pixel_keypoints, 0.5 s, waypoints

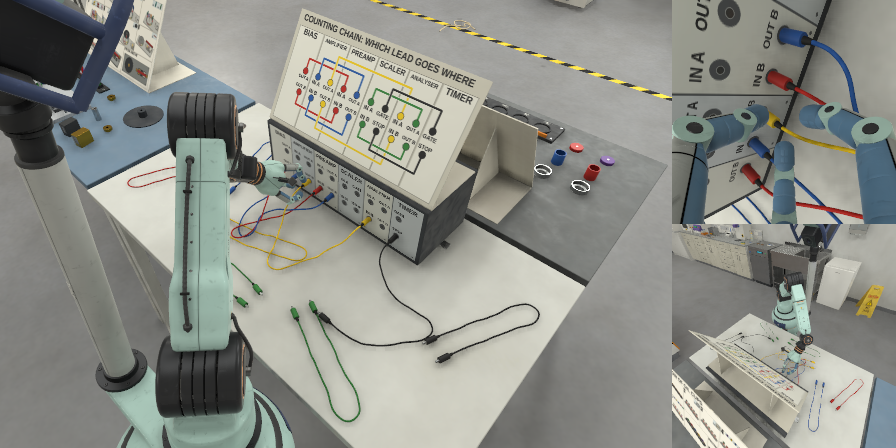R -107 -104 1253, 59 14 80, -59 75 31, 30, tips 0 -22 147, 19 12 146, -20 12 147. Base. Camera 925, 0 -69 -72

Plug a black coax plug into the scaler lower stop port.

R436434472474465458461472463t500500500i500500500m500500500 B500500500
